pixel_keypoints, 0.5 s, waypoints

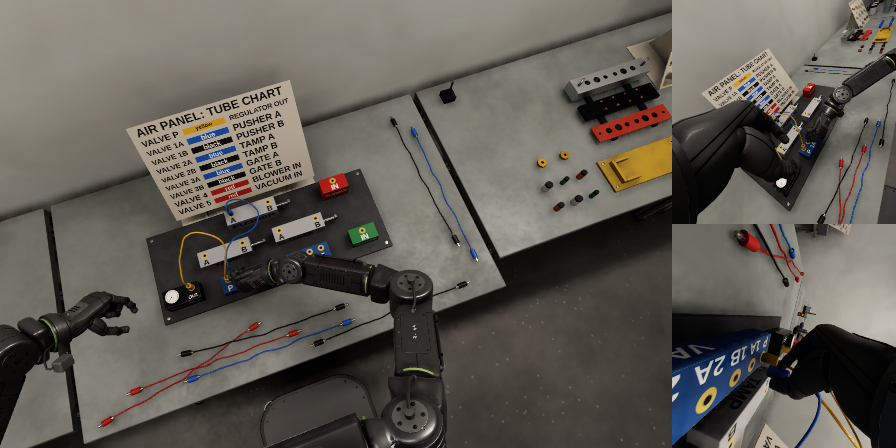R -266 132 1168, -63 -29 72, -64 72 -27, 3, tips 13 28 105, 13 50 106, 6 38 55, -8 35 48, -19 35 44. L -400 183 832, 41 41 81, -26 91 -33, 14, tips 12 -21 105, 13 -58 105, 5 -37 62, -8 -34 55, -18 -33 50. Base. Camera 1220, -1 -35 -94

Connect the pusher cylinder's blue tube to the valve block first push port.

R427601515404570509400576511t500509497i501491497m500500500r500500500l501500500 L237615500t500500500i500500500r500500500l500500500
